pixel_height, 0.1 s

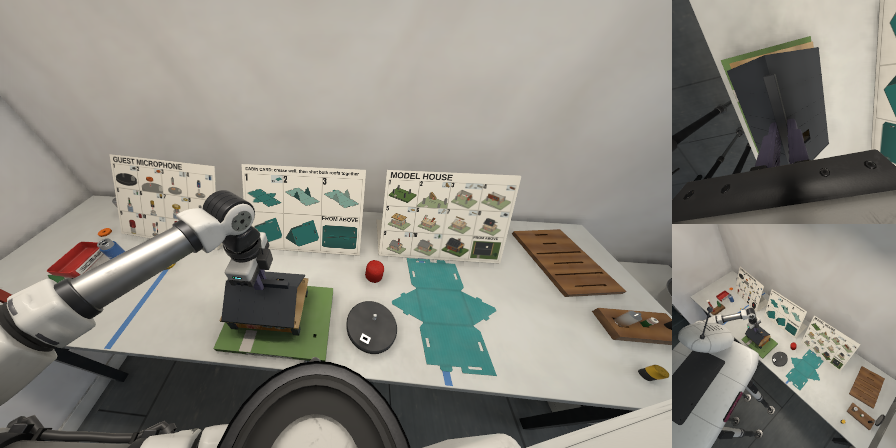R -186 482 291, 0 100 0, 9 0 100, 11. Base. Camera 651, 0 70 71, 100 0 0

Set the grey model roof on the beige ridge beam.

R259282167500500500512 B500500500
